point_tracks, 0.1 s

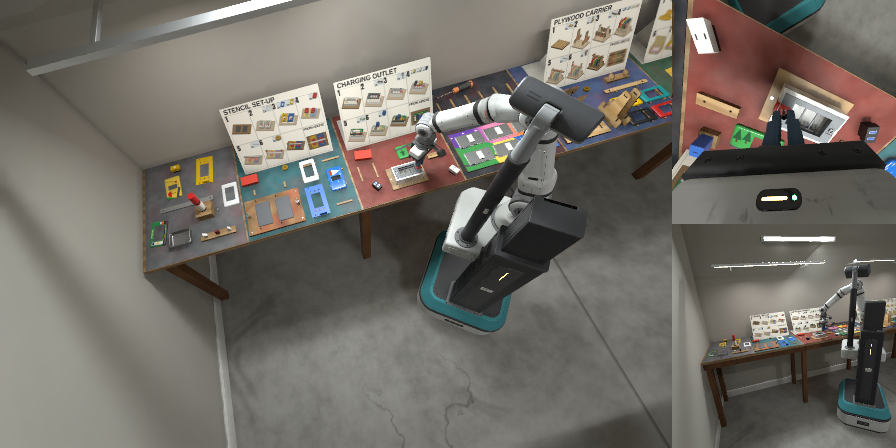R 348 -255 1375, 9 43 90, -70 67 -24, 8. Base. Camera 1226, -9 -43 -90
0: (422.6, 143.1, 1.267)
1: (420.6, 159.6, 1.378)
2: (416.3, 163.8, 1.371)
base: (0.000, 0.000, 0.000)

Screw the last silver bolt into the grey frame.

0: (422.1, 143.1, 1.270)
1: (419.6, 160.1, 1.380)
2: (416.5, 163.1, 1.375)
